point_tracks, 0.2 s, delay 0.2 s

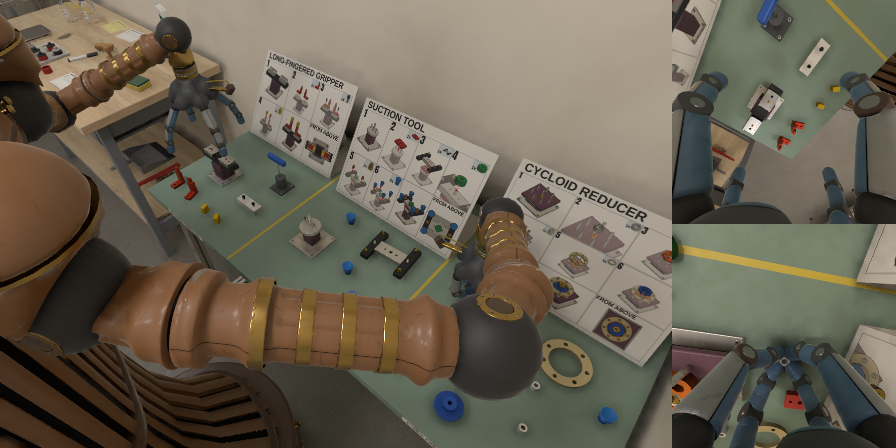R 335 179 1010, 6 67 74, 98 -18 8, 10, tips 0 -13 179, 15 0 178, 0 16 178, -15 0 179. L -377 -265 1212, 5 68 73, 59 57 -57, 195, tips 0 110 179, 110 0 179, 0 -110 179, -110 0 179. Base. Camera 900, -6 -68 -73
0: (482.6, 267.0, 0.922)
1: (466.8, 297.6, 1.009)
2: (478.5, 295.2, 1.011)
3: (0.000, -0.013, 0.179)
4: (0.015, 0.000, 0.178)
5: (0.000, 0.016, 0.178)
6: (-0.015, 0.000, 0.179)
10: (193.3, 95.0, 1.124)
11: (221.8, 149.5, 1.150)
12: (191.3, 116.6, 1.273)
13: (0.000, 0.110, 0.179)
14: (0.110, 0.000, 0.179)
15: (0.000, -0.110, 0.179)
16: (-0.110, 0.000, 0.179)
base: (0.000, 0.000, 0.000)

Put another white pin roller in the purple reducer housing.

0: (484.4, 262.6, 0.909)
1: (470.1, 293.6, 0.996)
2: (478.1, 292.0, 0.998)
3: (0.000, -0.003, 0.173)
4: (0.000, 0.000, 0.170)
5: (0.000, 0.002, 0.170)
6: (0.000, 0.000, 0.170)
